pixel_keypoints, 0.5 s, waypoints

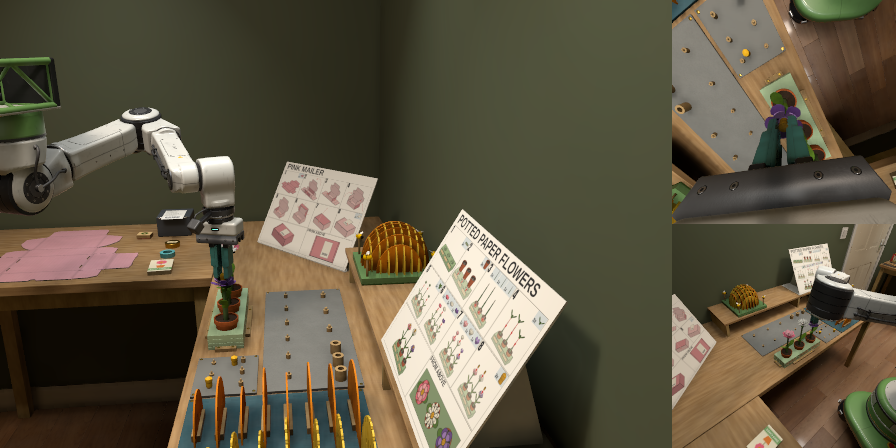R -256 107 1362, 1 96 29, -98 -5 21, 13. Base. Camera 1445, -1 -96 -29

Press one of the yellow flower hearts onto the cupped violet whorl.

R383496501393573502382571501 B500500500
